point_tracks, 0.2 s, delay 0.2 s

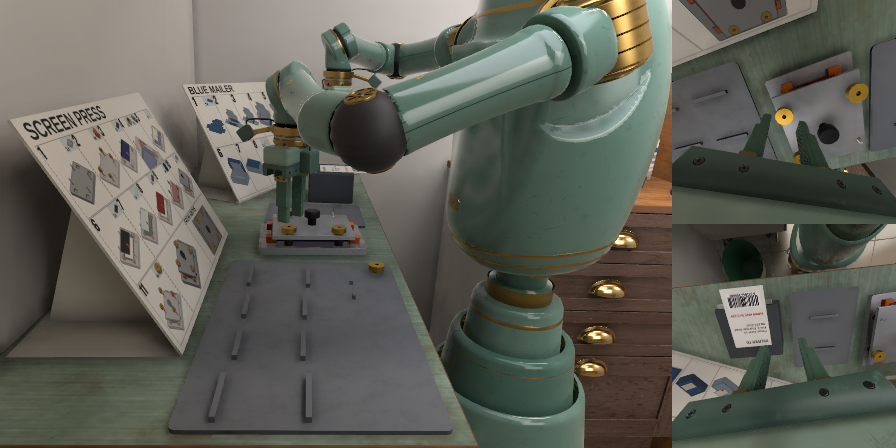R -1 -202 1173, -5 95 31, 19 31 -93, 40. L -80 -21 877, -5 95 31, 44 -26 86, 36. Base. Camera 334, 5 -95 -31
0: (337.0, 84.6, 1.135)
1: (332.3, 135.4, 1.201)
2: (337.0, 139.3, 1.145)
10: (291.3, 143.3, 0.840)
11: (297.8, 207.6, 0.901)
12: (281.4, 215.2, 0.853)
base: (0.000, 0.000, 0.000)

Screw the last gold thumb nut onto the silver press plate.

0: (337.1, 84.5, 1.135)
1: (332.4, 135.4, 1.201)
2: (337.1, 139.3, 1.145)
10: (305.3, 144.0, 0.827)
11: (306.6, 208.6, 0.890)
12: (299.5, 217.7, 0.838)
